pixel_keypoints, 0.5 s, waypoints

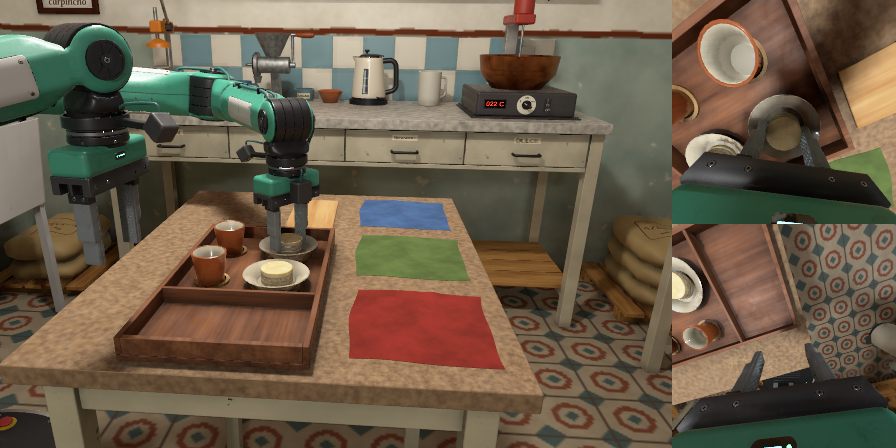R -263 22 619, -1 94 34, -22 33 -92, 60. L -84 27 920, -1 94 33, 68 -23 69, 47. Base. Camera 373, 1 -94 -34

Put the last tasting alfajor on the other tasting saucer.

R264377499299508503255548496 L450423500468513506433531494 B500500500
